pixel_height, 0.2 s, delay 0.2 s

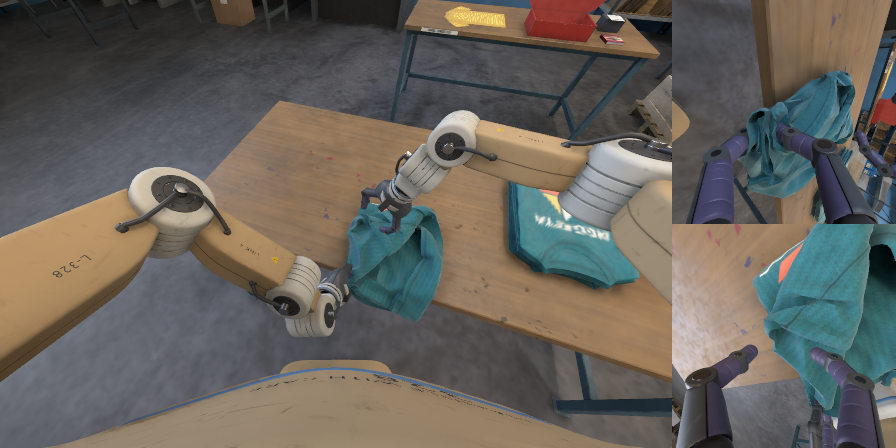R 100 524 401, -24 93 26, 62 36 -70, 60, tips 0 -39 146, 0 38 147. L 33 601 273, 32 70 64, 23 -71 66, 3, tips 0 -6 143, 0 -25 145. Base. Head 0 54. Camera 646, 0 81 59, 100 0 0

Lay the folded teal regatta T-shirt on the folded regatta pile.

R368213106500494498500 L348273045500500500497t500484489i500530487 B500500500 E500500
